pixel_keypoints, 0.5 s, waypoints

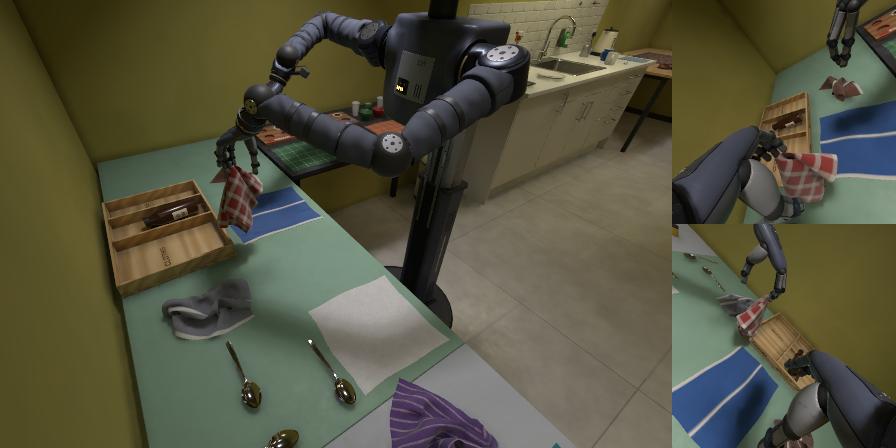R -221 -333 1112, -2 79 62, -70 43 -58, 96, tips 15 -12 123, 21 106 124, 4 107 125, -13 107 122, -28 105 102. L -254 -159 900, -1 79 62, 87 31 -38, 67, tips 15 -6 124, 21 -88 126, 4 -87 126, -13 -88 122, -27 -89 109. Base. Camera 732, 2 -79 -61

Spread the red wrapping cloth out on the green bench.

R430297504448345503420358504t501500500i500501500m500500500r500501500l500500500 L398346510417415510396404507t500501500i500500500m500500499r500499499l500501500 B500500505
